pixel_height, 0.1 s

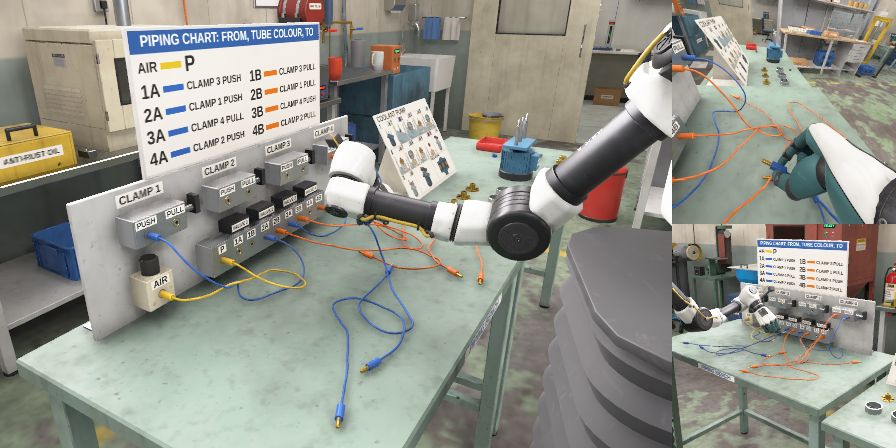R 68 429 1061, -24 88 40, 86 0 51, 1, tips 17 36 124, 16 58 125, 7 45 63, -10 42 56, -22 41 51. Base. Camera 528, 0 38 92, 100 -1 0

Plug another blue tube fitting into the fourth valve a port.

R365219099500500500499t501510497i501490497m500500500r500500500l501500500 B494461545
